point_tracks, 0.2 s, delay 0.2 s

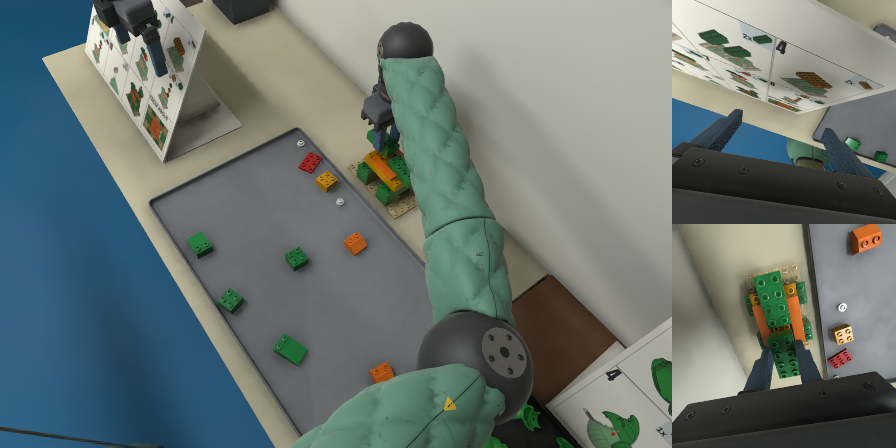R 99 -163 948, -5 53 84, -81 47 -35, 30. L -353 -312 883, -5 53 84, 70 62 -35, 110. Camera 1594, 5 -53 -84
0: (395.2, 92.6, 0.847)
1: (395.4, 134.0, 0.957)
2: (375.5, 144.7, 0.939)
10: (119.2, -11.1, 0.781)
11: (161.2, 69.3, 0.860)
12: (120.9, 33.8, 0.905)

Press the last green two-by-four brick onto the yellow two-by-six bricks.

0: (394.5, 96.0, 0.852)
1: (388.9, 139.8, 0.957)
2: (381.1, 144.1, 0.950)
10: (119.2, -11.2, 0.781)
11: (161.2, 69.2, 0.860)
12: (120.8, 33.7, 0.905)
